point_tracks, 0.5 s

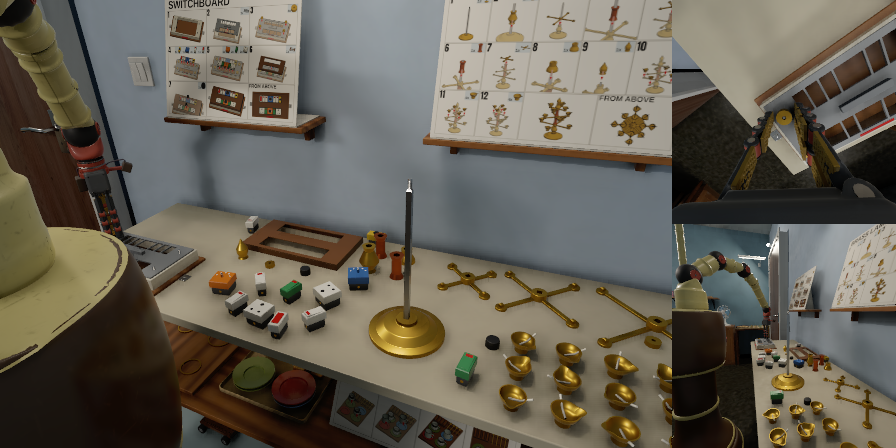R -620 15 1231, 6 89 44, 53 35 -78, 34. Base. Camera 593, -5 -89 -45
0: (98.7, 188.1, 1.178)
1: (110.1, 224.9, 1.252)
2: (112.7, 231.9, 1.210)
base: (0.000, 0.000, 0.000)

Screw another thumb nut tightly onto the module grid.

0: (98.4, 188.4, 1.176)
1: (104.9, 228.7, 1.231)
2: (117.2, 228.3, 1.229)
